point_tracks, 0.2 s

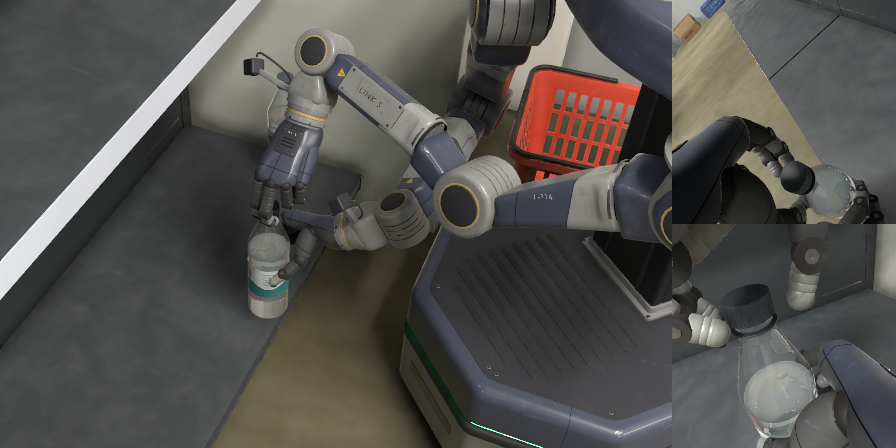R -111 64 1496, -68 71 15, -53 -63 57, 54, tips 16 13 124, 21 80 125, 4 84 125, -13 81 121, -28 79 109. L -88 -26 1413, -4 71 70, 45 -61 65, 36, tips 14 -21 124, 24 -74 125, 6 -70 125, -10 -42 57, -22 -41 52. Camera 1224, 4 -71 -70
0: (316.6, 209.0, 1.477)
1: (276.2, 279.1, 1.475)
2: (253.5, 248.5, 1.517)
3: (0.016, 0.013, 0.124)
4: (0.021, 0.080, 0.125)
5: (0.004, 0.084, 0.125)
6: (-0.013, 0.081, 0.121)
7: (-0.028, 0.079, 0.109)
10: (275.4, 143.1, 1.329)
11: (284.6, 194.4, 1.431)
12: (266.3, 217.0, 1.395)
13: (0.014, -0.021, 0.124)
14: (0.024, -0.074, 0.125)
15: (0.006, -0.070, 0.125)
16: (-0.010, -0.042, 0.057)
17: (-0.022, -0.041, 0.052)

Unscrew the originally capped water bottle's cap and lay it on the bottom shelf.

0: (316.8, 208.4, 1.477)
1: (274.0, 275.4, 1.478)
2: (255.9, 251.0, 1.512)
3: (0.019, 0.052, 0.114)
4: (0.020, 0.059, 0.122)
5: (0.004, 0.071, 0.122)
6: (-0.012, 0.076, 0.121)
10: (272.5, 142.8, 1.329)
11: (289.7, 193.5, 1.433)
12: (255.5, 217.2, 1.393)
13: (0.014, -0.014, 0.124)
14: (0.024, -0.081, 0.125)
15: (0.006, -0.080, 0.125)
16: (-0.010, -0.040, 0.064)
17: (-0.021, -0.039, 0.057)
